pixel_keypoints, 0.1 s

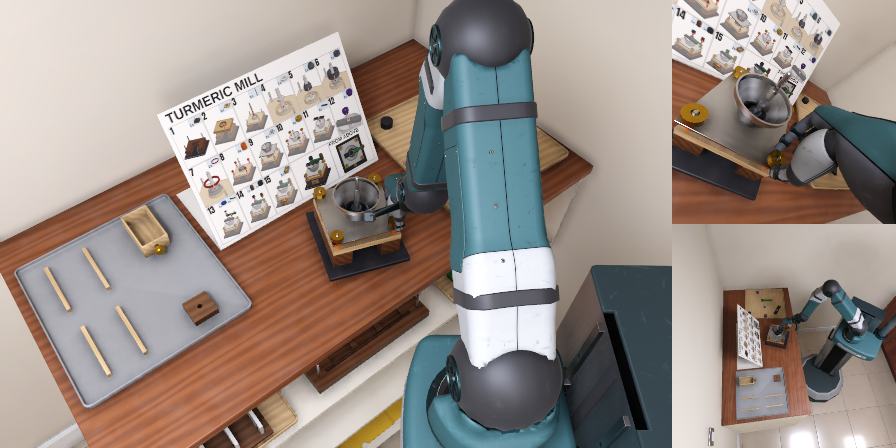R 113 -11 1185, 1 62 78, -11 -78 62, 8, tips 10 30 125, 20 61 126, 7 44 73. Base. Camera 1029, -1 -62 -78

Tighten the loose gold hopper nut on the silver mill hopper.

R562426500558496502557484498t511516495i497486495m500500499 B500500500
